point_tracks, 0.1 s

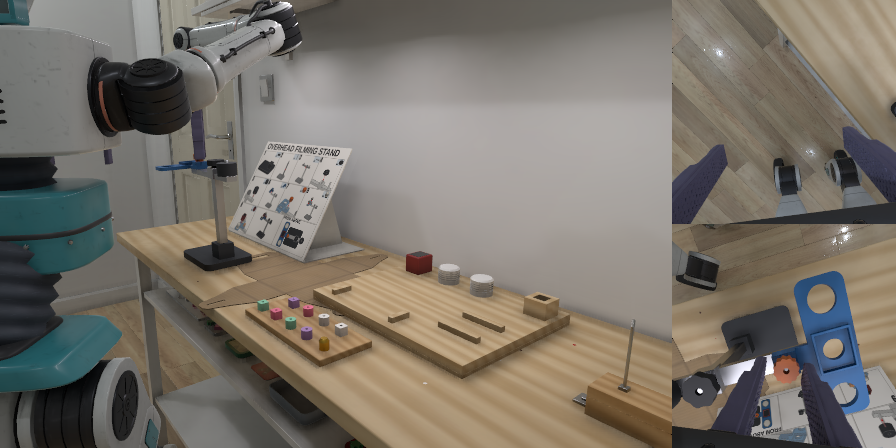R -332 -172 1191, 2 97 23, -21 -22 95, 39. L -631 -158 1198, 1 97 23, 100 -2 6, 128. Base. Camera 359, -1 -97 -23
0: (194.7, 102.1, 1.163)
1: (198.4, 153.7, 1.163)
2: (199.8, 151.7, 1.219)
10: (72.0, 108.7, 1.170)
11: (109.3, 158.3, 1.202)
12: (47.5, 159.3, 1.194)
base: (0.000, 0.000, 0.000)

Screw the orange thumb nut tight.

0: (194.4, 102.1, 1.162)
1: (203.7, 153.4, 1.168)
2: (194.0, 151.9, 1.213)
10: (71.9, 108.6, 1.170)
11: (109.2, 158.2, 1.202)
12: (47.4, 159.2, 1.194)
